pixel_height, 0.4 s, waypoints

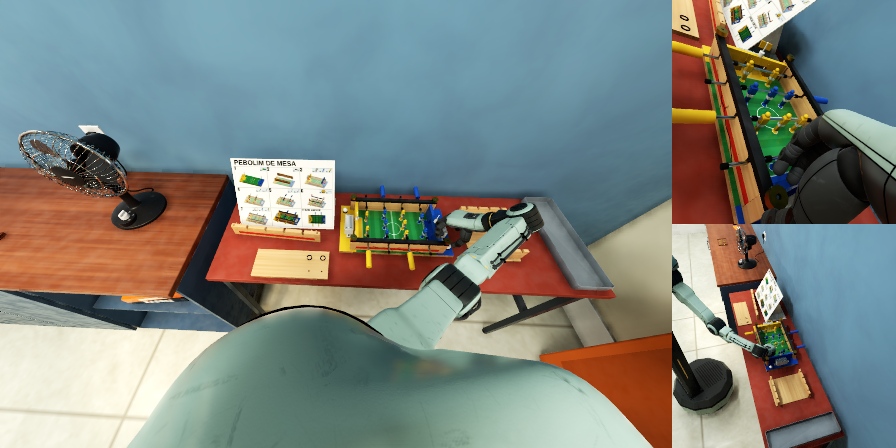R 425 721 461, 0 100 0, -66 0 75, 39, tips 19 27 149, 31 85 149, 8 86 150, -13 49 78. Base. Head -23 54. Camera 831, 0 80 59, 100 0 0

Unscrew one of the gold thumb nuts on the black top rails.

R445235111500500500489t500500500i500499500m500500500r500500502 B500500500
